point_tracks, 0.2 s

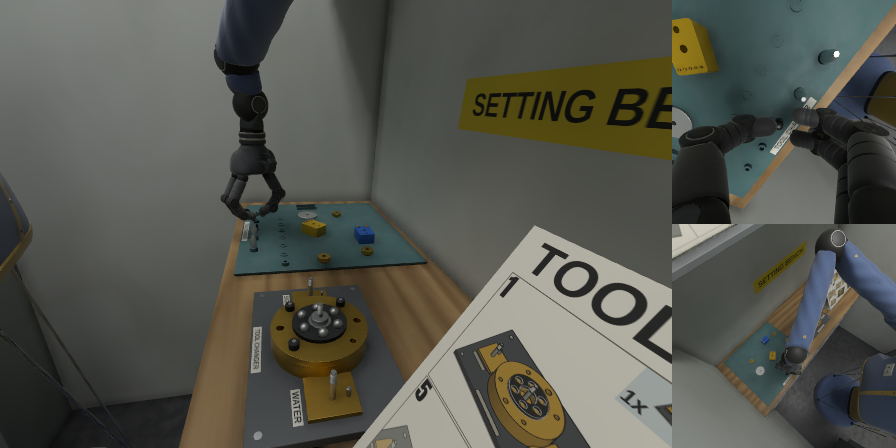R -201 -20 767, -5 93 36, -75 20 -63, 16, tips 0 -20 159, 15 18 160, -15 18 160. Camera 328, 5 -93 -37
0: (253.0, 167.8, 0.724)
1: (261.9, 213.8, 0.779)
2: (248.8, 216.5, 0.756)
3: (0.000, -0.020, 0.159)
4: (0.015, 0.018, 0.160)
5: (-0.015, 0.018, 0.160)

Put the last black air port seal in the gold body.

0: (253.2, 170.9, 0.739)
1: (261.6, 215.6, 0.795)
2: (249.0, 218.5, 0.771)
3: (0.000, -0.021, 0.159)
